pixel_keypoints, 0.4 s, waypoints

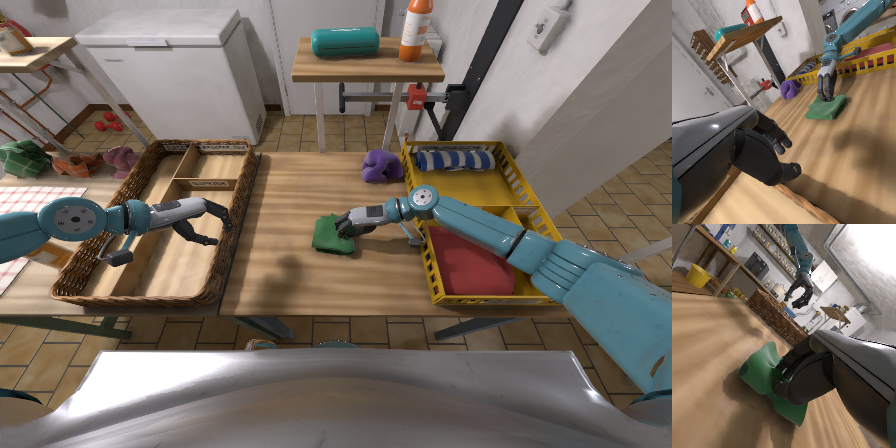R 32 29 636, -42 47 77, -91 -26 -34, 11, tips 14 38 122, 21 64 125, 4 64 125. L -269 22 518, 31 53 79, -59 76 -28, 26, tips 15 -27 124, 21 -67 125, 4 -67 126. Base. Head 0 57. Camera 582, 0 -54 -84

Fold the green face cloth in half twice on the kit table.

R532479481521516493500508481t504473502i500506500m500506500 L338466500375526498392500502t500500500i500500500
